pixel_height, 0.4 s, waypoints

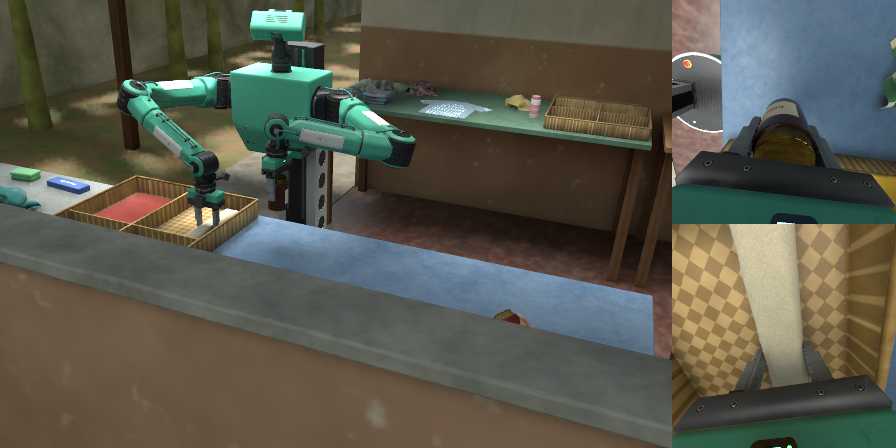R -393 879 1906, 0 100 0, 92 0 -40, 51. L -160 735 1839, 0 100 0, -40 0 -92, 64. Base. Camera 903, 1 41 91, 100 -2 0

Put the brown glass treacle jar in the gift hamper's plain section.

R207224023500500500513 L277192169500500500492 B500500500
